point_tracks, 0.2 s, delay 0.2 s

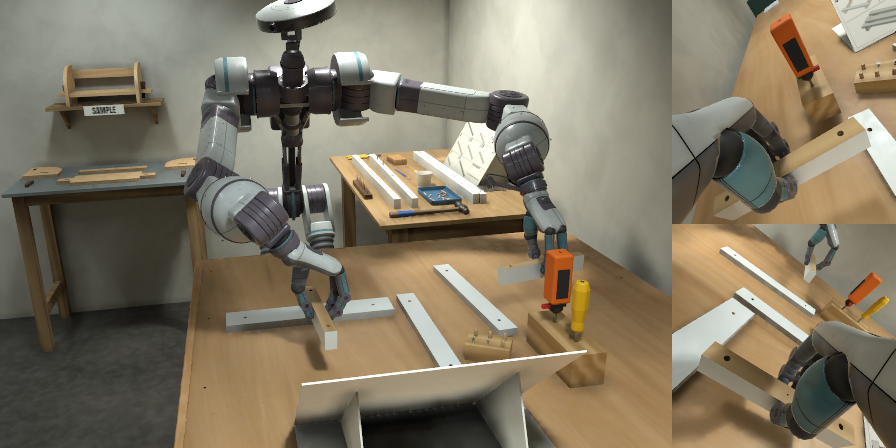R -34 184 1372, 2 95 30, 97 -9 22, 18, tips 22 37 153, 30 75 154, 6 76 155. L 492 93 1537, 4 95 31, -39 -27 88, 18, tips 22 -40 153, 31 -78 154, 7 -79 154. Base. Camera 1496, -3 -95 -31
0: (317.4, 256.5, 1.336)
1: (310.2, 310.3, 1.368)
2: (327.7, 308.2, 1.377)
3: (0.022, 0.037, 0.153)
4: (0.030, 0.075, 0.154)
5: (0.006, 0.076, 0.155)
10: (544.2, 214.0, 1.500)
11: (535.8, 259.5, 1.554)
12: (546.5, 264.7, 1.520)
13: (0.022, -0.040, 0.153)
14: (0.031, -0.078, 0.154)
15: (0.007, -0.079, 0.154)
base: (0.000, 0.000, 0.000)

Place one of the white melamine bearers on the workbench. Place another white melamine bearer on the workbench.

0: (308.6, 243.3, 1.394)
1: (305.5, 294.7, 1.430)
2: (316.0, 293.4, 1.434)
3: (0.026, 0.076, 0.136)
4: (0.029, 0.049, 0.143)
5: (0.007, 0.061, 0.148)
10: (517.3, 211.2, 1.535)
11: (512.6, 256.6, 1.583)
12: (516.2, 260.0, 1.560)
13: (0.027, -0.077, 0.135)
14: (0.030, -0.053, 0.144)
15: (0.006, -0.066, 0.148)
